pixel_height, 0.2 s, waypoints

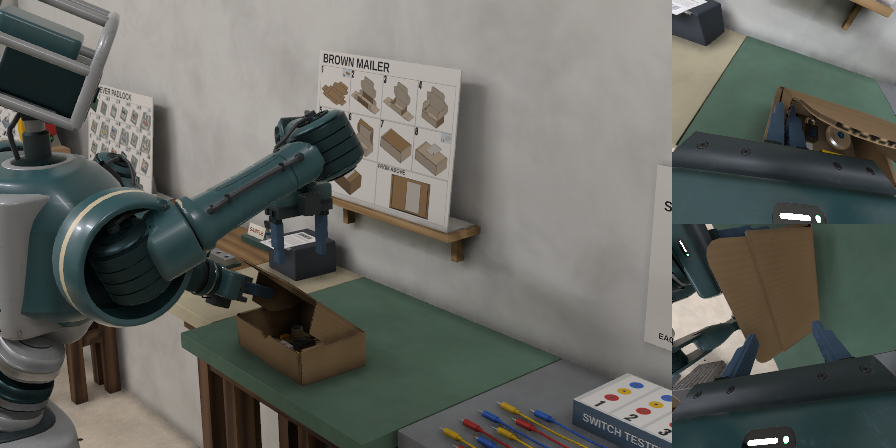R -75 557 1621, 0 100 -1, 82 1 57, 75. L -149 668 1718, 73 43 53, 61 -7 -79, 3. Base. Camera 768, -1 30 95, 100 2 0

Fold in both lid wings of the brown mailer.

R298259195501500500500 L264292098500499501514 B500500500
